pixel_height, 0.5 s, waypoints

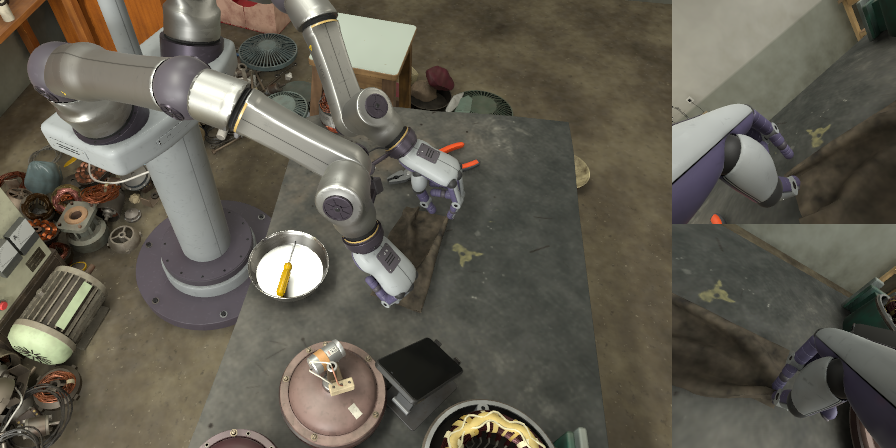R 78 806 472, -16 98 12, 82 19 -54, 0, tips 17 44 137, 23 58 138, 5 33 83, -11 28 75. L 205 789 646, 25 96 -11, -88 28 38, 6, tips 17 -31 137, 24 -71 138, 6 -36 98, -11 -30 88. Camera 833, -1 79 61, 100 1 0

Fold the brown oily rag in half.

R377283033504505505500t501506498i500493498m500500502r500500500 L441208044500500500501t500500500i500500500m500500500r500500499
